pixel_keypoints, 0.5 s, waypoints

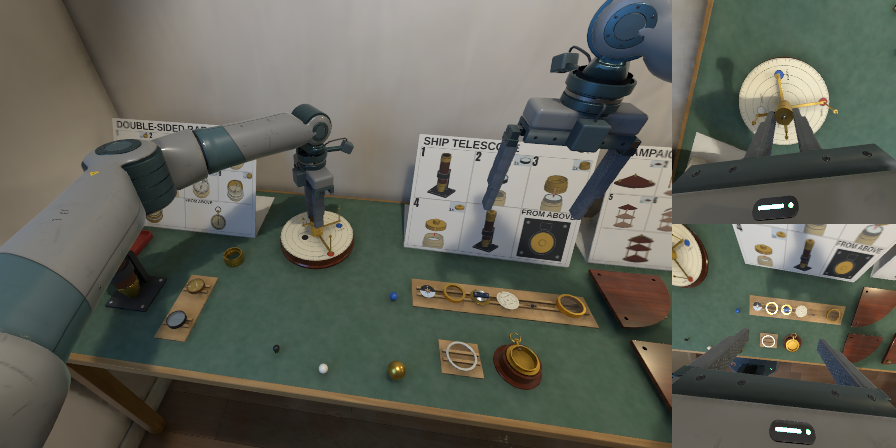R 325 -31 514, 0 74 67, 99 11 -13, 128. L -54 -15 822, 0 74 67, 45 60 -66, 33. Base. Head 10 42. Camera 628, 0 -74 -67

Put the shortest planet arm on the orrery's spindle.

R730371500 L476436503484502499474481507 B500500500 E499500
